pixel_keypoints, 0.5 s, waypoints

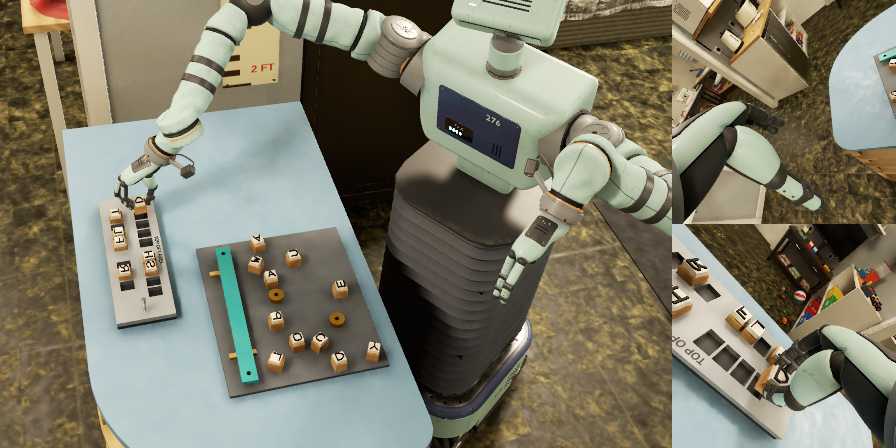R -403 -45 1733, -7 69 72, -96 16 -25, 21, tips 12 22 104, 17 55 106, 3 56 105. L 277 81 1302, -7 69 72, 63 -53 57, 81, tips 13 10 103, 18 -89 104, 3 -90 105. Base. Camera 1308, 8 -69 -72

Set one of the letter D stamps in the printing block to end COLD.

R298406504311469502298471504t503521493i500484495m500495498 L697497500694550500661605500 B500500500
